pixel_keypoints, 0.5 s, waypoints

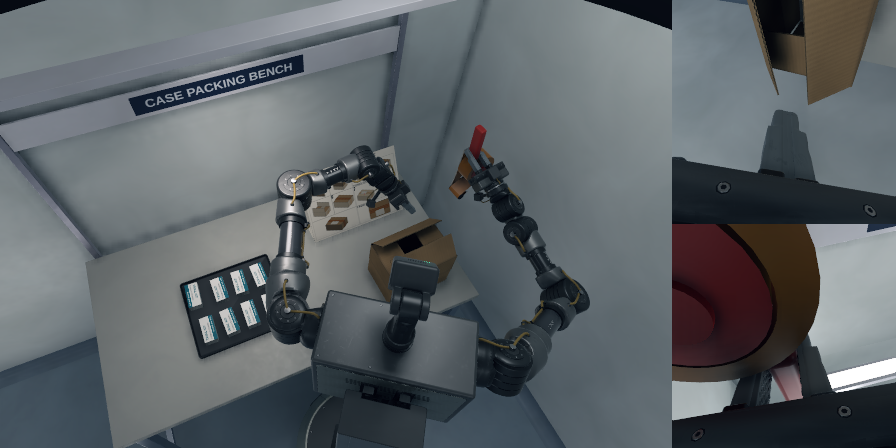R 428 -228 1439, -49 -86 12, -86 46 -22, 22. L 257 -49 1562, 62 56 55, -11 -63 77, 0. Base. Camera 1649, 2 -55 -83

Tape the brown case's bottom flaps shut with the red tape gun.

R654438499636388497631391500 L553446500572474500573480500 B503500464
